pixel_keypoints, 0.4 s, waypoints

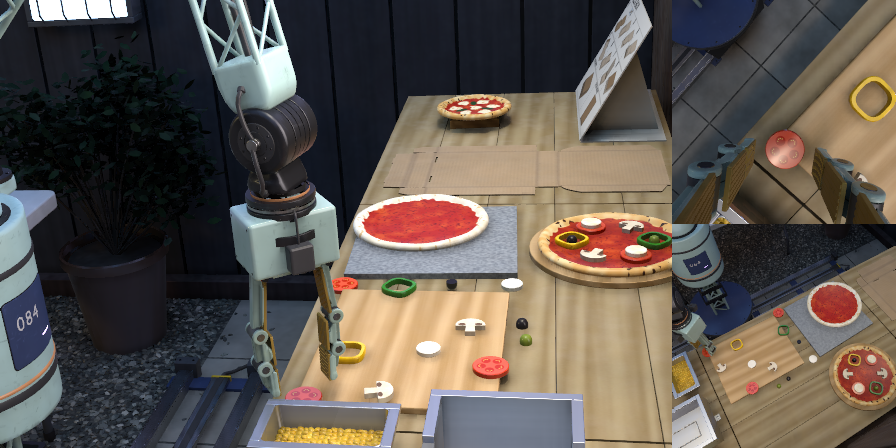R -49 197 1391, 8 92 39, 91 -23 34, 70. Camera 780, -8 -92 -39

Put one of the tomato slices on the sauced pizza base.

R457622510435751509495724509
